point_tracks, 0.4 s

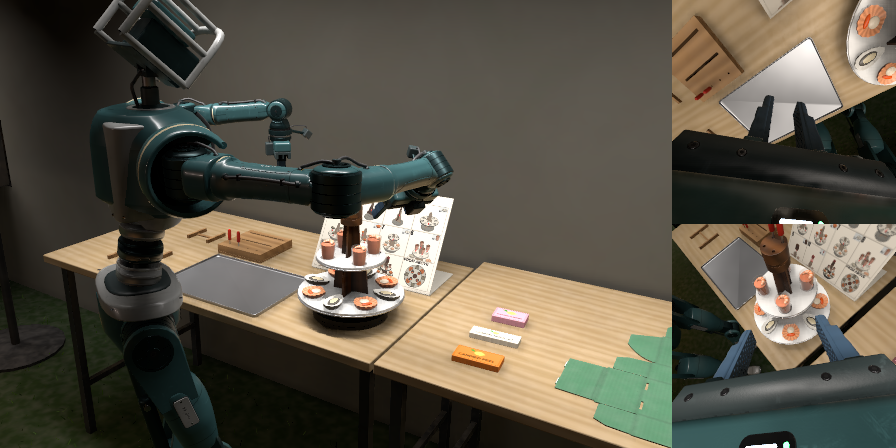R 131 -31 1443, -34 39 86, 90 -13 41, 75. L -164 -135 1869, 0 95 32, 20 31 -93, 26. Base. Camera 1543, 0 -95 -32
0: (414.2, 187.2, 1.340)
1: (373.4, 212.3, 1.423)
2: (408.7, 207.3, 1.462)
10: (279.6, 138.7, 1.831)
11: (281.6, 180.0, 1.848)
12: (279.9, 176.3, 1.891)
base: (0.000, 0.000, 0.000)

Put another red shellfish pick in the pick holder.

0: (414.2, 187.2, 1.340)
1: (373.4, 212.4, 1.423)
2: (408.7, 207.3, 1.462)
10: (263.0, 146.4, 1.901)
11: (265.3, 186.1, 1.918)
12: (263.1, 182.4, 1.960)
base: (0.000, 0.000, -0.001)
